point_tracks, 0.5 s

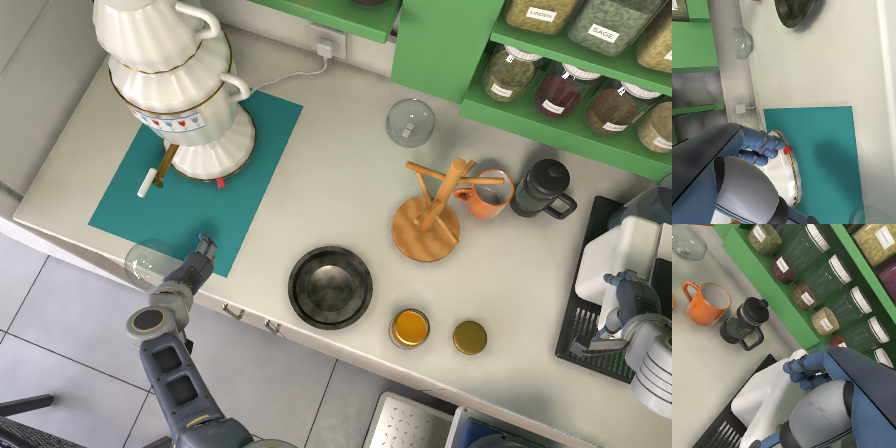R 405 128 814, 0 30 95, 36 -89 28, 81, tips 13 -10 103, 18 89 104, 3 89 105, -11 90 102. L -278 74 1024, -44 -22 87, -74 64 -21, 81, tips 13 10 103, 18 -89 104, 3 -89 105, -11 -90 102. Camera 2065, 0 -30 -95
0: (648.4, 294.5, 0.699)
1: (597.2, 340.3, 0.800)
2: (611.8, 277.6, 0.828)
3: (0.013, -0.010, 0.103)
4: (0.018, 0.089, 0.104)
5: (0.003, 0.089, 0.105)
6: (-0.011, 0.090, 0.102)
10: (202.6, 282.1, 0.919)
11: (166.6, 280.0, 1.013)
12: (208.9, 245.0, 1.034)
13: (0.013, 0.010, 0.103)
14: (0.018, -0.089, 0.104)
15: (0.003, -0.089, 0.105)
16: (-0.011, -0.090, 0.102)

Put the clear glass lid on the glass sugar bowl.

0: (648.5, 294.7, 0.699)
1: (597.3, 340.4, 0.800)
2: (611.9, 277.7, 0.828)
10: (173.8, 283.3, 0.934)
11: (129.4, 278.1, 1.010)
12: (166.2, 236.9, 1.029)
